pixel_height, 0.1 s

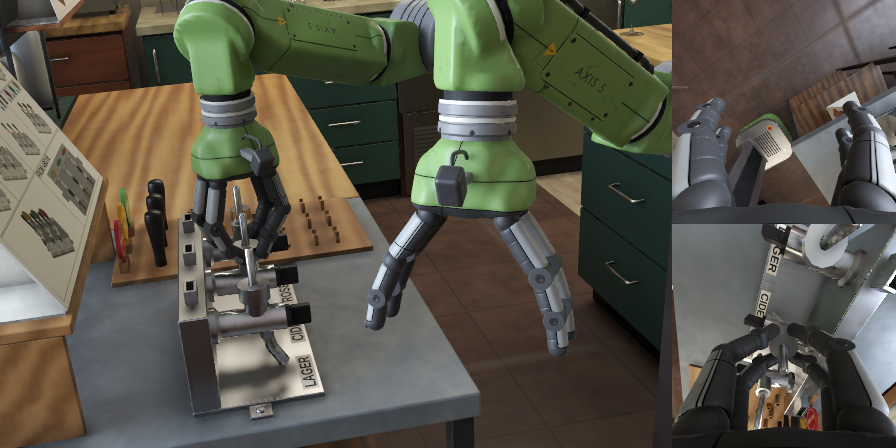R -134 377 871, 0 100 0, -86 0 -52, 7, tips 19 -12 146, 18 12 146, -18 12 146, -18 -11 146. L 84 333 587, -8 98 -18, -92 0 39, 126, tips 18 74 147, 18 -74 147, -18 -74 147, -18 74 147. Base. Camera 501, -3 38 92, 100 7 0

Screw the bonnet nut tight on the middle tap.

R244244126499551500503t500497500i500503500m500503500r500497500 L468318168 B500500500
